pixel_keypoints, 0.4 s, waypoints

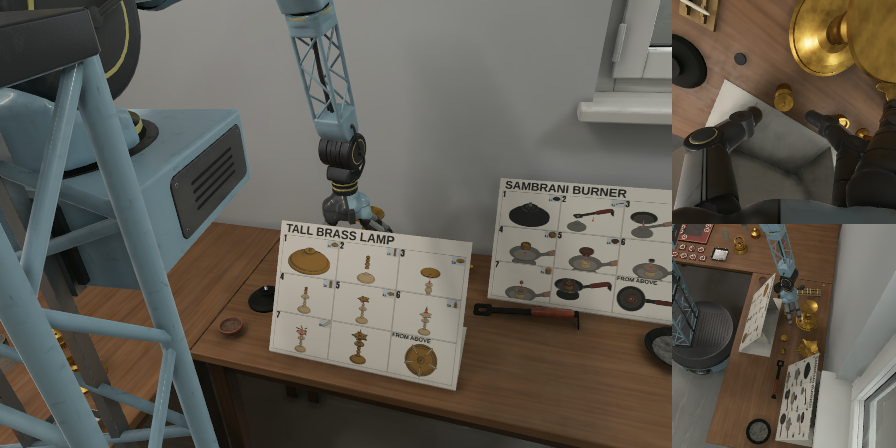R 33 75 1213, 7 87 49, 98 -16 15, 58, tips 0 -42 176, 30 124 157, 0 39 178, -30 125 157. Camera 805, -7 -86 -50

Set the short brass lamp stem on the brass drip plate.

R509487505499553505526546504t500500500i500500500m500500500r500500500
